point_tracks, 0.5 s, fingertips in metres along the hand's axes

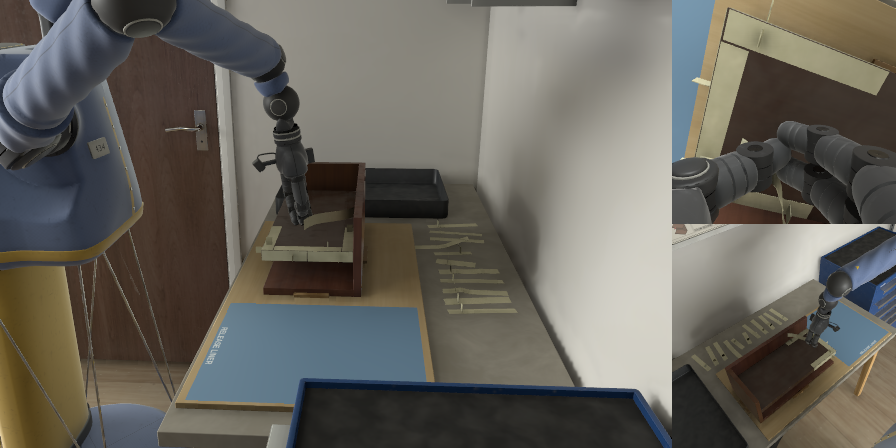R -78 -19 1429, 14 90 42, -22 -38 90, 0, tips 0 -6 175, 15 4 177, -15 5 177. Base. Camera 649, 0 -94 -34
0: (292.0, 165.5, 1.379)
1: (301.7, 216.2, 1.420)
2: (300.2, 213.0, 1.438)
3 thumb: (0.000, -0.006, 0.175)
4 index: (0.015, 0.004, 0.177)
5 middle: (-0.015, 0.005, 0.177)
base: (0.000, 0.000, 0.000)

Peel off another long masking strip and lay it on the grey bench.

0: (290.2, 157.4, 1.373)
1: (299.7, 208.6, 1.414)
2: (298.2, 205.4, 1.432)
3 thumb: (0.000, 0.003, 0.171)
4 index: (0.015, -0.002, 0.174)
5 middle: (-0.015, -0.002, 0.174)
